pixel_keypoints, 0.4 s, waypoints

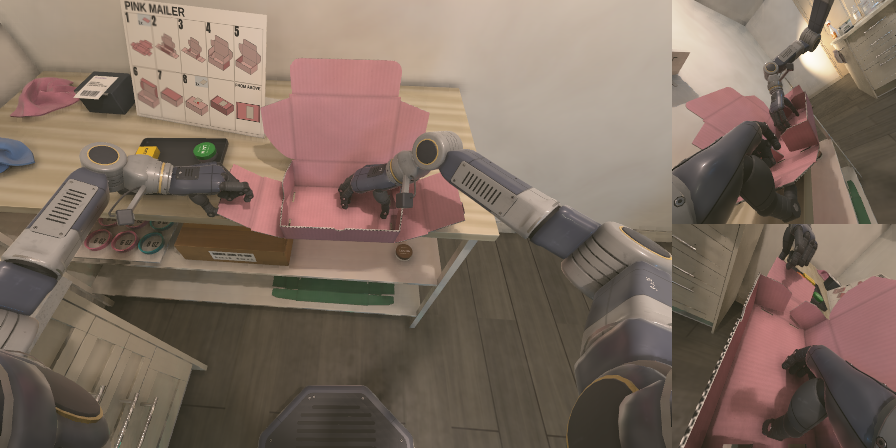R 67 -37 729, -1 56 83, -93 -30 19, 78, tips 15 -1 124, 21 93 125, 4 92 124, -13 94 121, -28 95 107. L -212 -36 660, 44 45 78, -88 37 29, 34, tips 16 -13 109, 15 -80 110, 6 -44 75, -10 -40 66, -21 -39 60. Base. Head 0 55. Camera 595, 0 -57 -82

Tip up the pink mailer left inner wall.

R532430517546490514510474513t500503501i500501500m500501501r500500500l500501500 L371396431408458440428440435t500500500i500500500m500500499r500500500l500501499 B500500500
